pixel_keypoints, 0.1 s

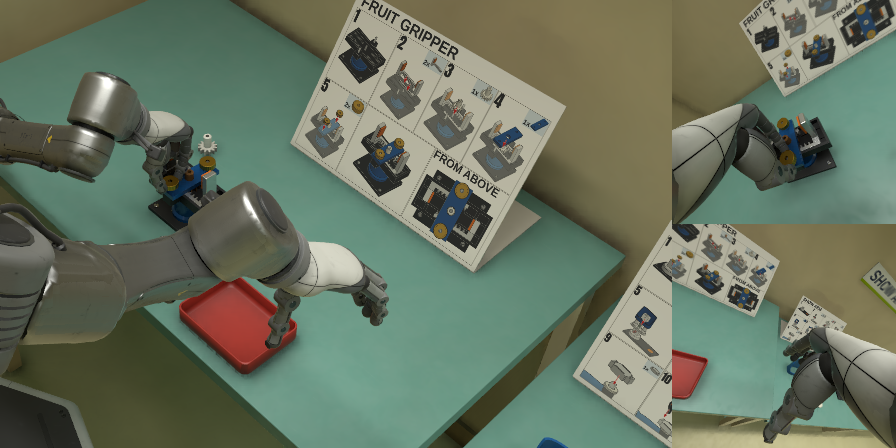R -20 110 1131, -9 70 70, 89 -27 38, 104, tips 9 -10 133, 25 112 135, 7 113 135, -11 113 131. L -258 -70 1504, -9 71 70, -54 56 -63, 10, tips 16 -32 134, 17 -68 135, 7 -48 67, -11 -46 60. Base. Camera 1132, 9 -70 -70

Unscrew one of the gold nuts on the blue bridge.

R490534500434662500528614500t500500500 L332343500329439501340426499t500501500i499499500m500500501r500501500 B500500500
